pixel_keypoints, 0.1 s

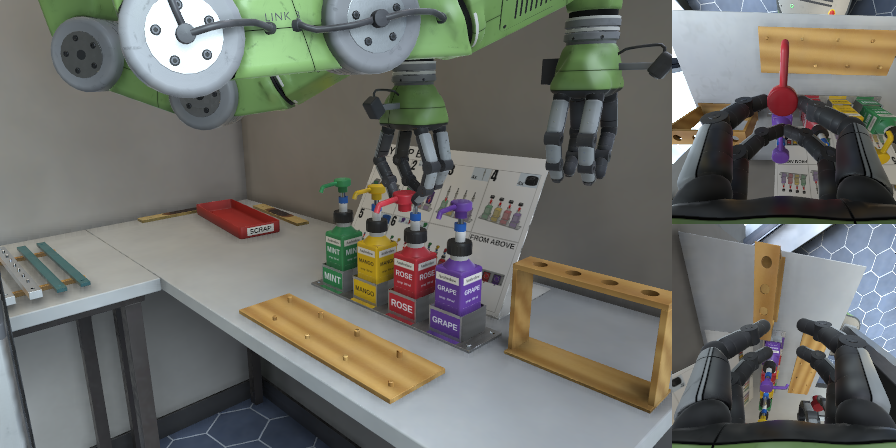R 304 -69 668, 3 96 27, -64 22 -74, 29, tips 18 -22 147, 18 22 147, -18 23 147, -18 -22 147. L 110 -47 765, 3 96 27, -65 -18 74, 27, tips 18 19 146, 18 -23 146, -18 -5 141, -18 6 141. Base. Camera 1220, -3 -96 -27

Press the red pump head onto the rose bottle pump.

R749269500746412502733421497t500500500i500500500m500499500r500500500 L581259499572387492588389507t500482493i500527489m500509495r500491495 B500500500
